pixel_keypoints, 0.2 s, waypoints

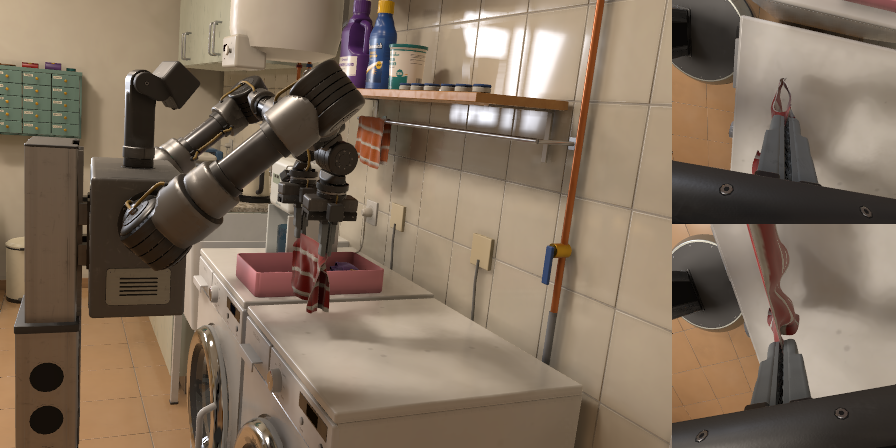R -24 57 1437, -12 96 26, 93 2 36, 2. L -87 22 1600, -7 99 13, 93 2 36, 2. Base. Camera 1375, 8 -98 -18

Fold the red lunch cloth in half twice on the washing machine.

R469462485460542487467541485 L443441488444516488438516489 B500500500
